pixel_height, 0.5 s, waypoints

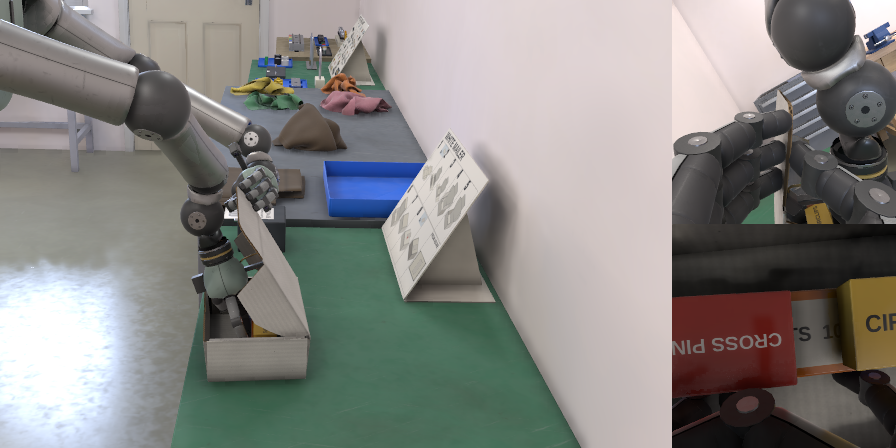R -135 740 1410, 34 93 -9, 7 -12 -99, 51, tips 0 -29 137, 23 -39 43, 0 40 146, -23 -40 40. L -143 513 1512, -3 -14 -99, -83 55 -5, 0, tips 0 10 145, 23 -4 146, 0 -5 146, -23 -5 146. Base. Camera 758, 1 35 94, 100 -4 0

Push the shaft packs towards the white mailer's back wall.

R234327028499501510496t500501500i500531479m500497500r500534480 L246196246500501501500t500477488i500513493m500506498r500519489 B500500500
